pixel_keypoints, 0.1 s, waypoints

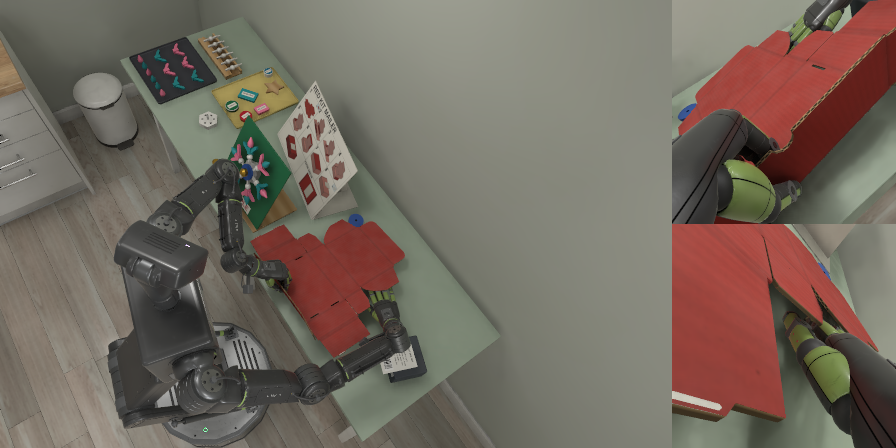R 155 317 1657, 6 32 94, -26 -91 33, 30, tips 55 104 74, 27 144 96, 4 153 102, -18 145 97, -40 123 85. L -180 216 1607, 13 65 75, -95 30 -9, 0, tips 16 -40 124, 21 -54 127, 4 -51 125, -12 -47 120, -28 -49 109. Base. Camera 2444, 10 -47 -88

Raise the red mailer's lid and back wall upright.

R543624503544640505541623502t500500500i500499501m500500500r500499500l500500500 L437564500442597500449594500t498471485i497524488m500502499r500500500l500499500 B500500500
